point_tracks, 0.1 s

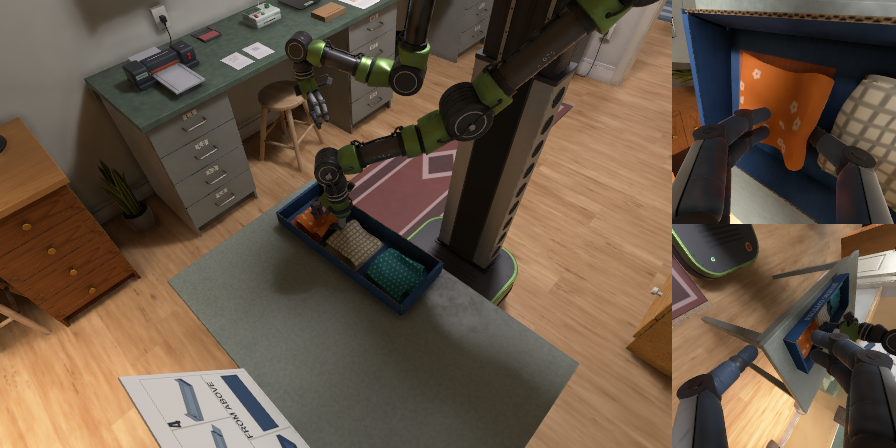R -51 -336 1324, 34 94 7, 22 -1 -97, 57, tips 0 -38 145, 12 37 146, -12 36 146. L -33 -13 1207, -29 37 88, 73 69 -5, 30, tips 0 24 146, 12 -23 147, -12 -23 147. Base. Camera 950, -7 -64 -77
0: (306.7, 85.6, 1.316)
1: (317.3, 123.6, 1.361)
2: (321.6, 117.5, 1.286)
3: (0.000, -0.038, 0.145)
4: (0.012, 0.037, 0.146)
5: (-0.012, 0.036, 0.146)
10: (336.0, 201.8, 1.102)
11: (330.1, 224.3, 1.206)
12: (318.1, 212.9, 1.208)
13: (0.000, 0.024, 0.146)
14: (0.012, -0.023, 0.147)
15: (-0.012, -0.023, 0.147)
base: (0.000, 0.000, 0.000)

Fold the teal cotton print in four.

3: (0.000, -0.037, 0.145)
5: (-0.012, 0.037, 0.146)
10: (335.9, 201.7, 1.102)
11: (330.1, 224.2, 1.206)
12: (318.0, 212.8, 1.208)
